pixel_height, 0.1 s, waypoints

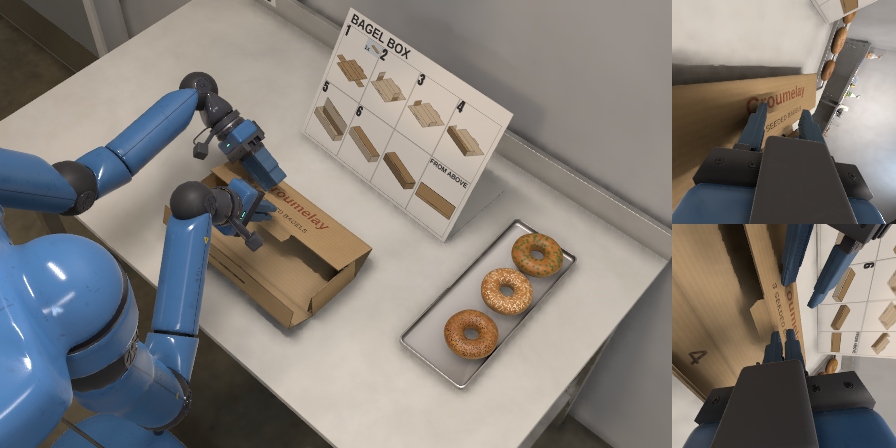R -130 1240 935, 46 74 49, 51 -68 53, 8. L -122 1258 1023, 63 56 -53, 43 -83 -36, 47. Base. Camera 1356, 0 81 59, 100 0 0

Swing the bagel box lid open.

R264213106500500500518 L272181090501500501503 B500500499
